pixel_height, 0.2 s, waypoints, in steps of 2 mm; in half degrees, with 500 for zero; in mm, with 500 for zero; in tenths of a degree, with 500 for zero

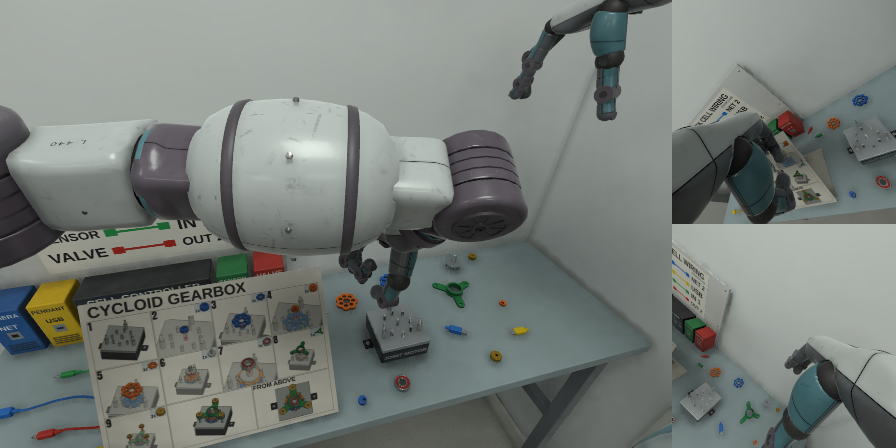R 346 121 535, 0 100 0, -42 0 91, 119, tips 21 -14 152, 30 130 154, 6 130 155. L 46 368 368, -19 97 -11, 51 0 -86, 8, tips 24 -38 133, 26 -79 136, 9 -54 93. Base. Camera 1552, 0 55 83, 100 0 0

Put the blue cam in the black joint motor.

R558096716500500500486t500500500i494500499m501452483 L365288592500501500500t500500500i500500500m500499500 B500499500
